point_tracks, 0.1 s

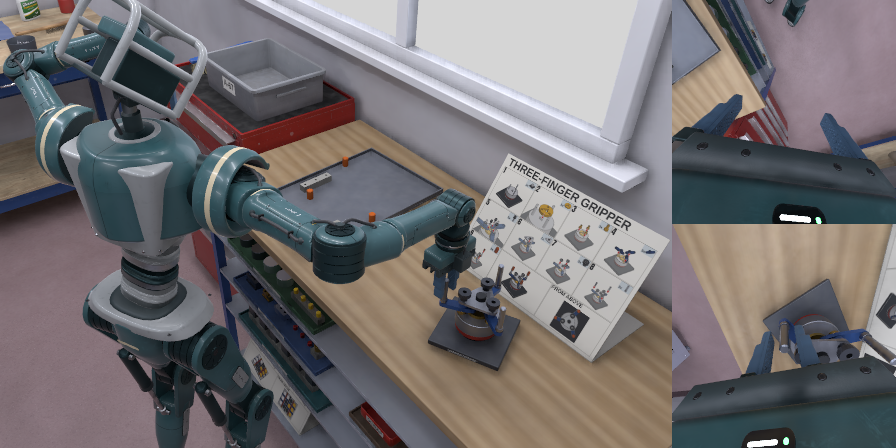R 233 136 1307, 1 80 60, 76 -40 52, 30. L -487 -299 1621, 1 80 60, -100 -1 3, 110. Base. Camera 1023, -1 -80 -60
0: (449.9, 242.6, 1.236)
1: (436.3, 292.0, 1.295)
2: (452.1, 281.4, 1.320)
10: (141.7, 66.8, 1.549)
11: (126.5, 109.9, 1.623)
12: (175.1, 110.2, 1.619)
base: (0.000, 0.000, 0.000)

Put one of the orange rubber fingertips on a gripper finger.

0: (451.6, 229.6, 1.217)
1: (437.7, 280.3, 1.276)
2: (453.6, 269.8, 1.302)
10: (141.6, 66.8, 1.549)
11: (126.5, 109.9, 1.623)
12: (175.1, 110.2, 1.619)
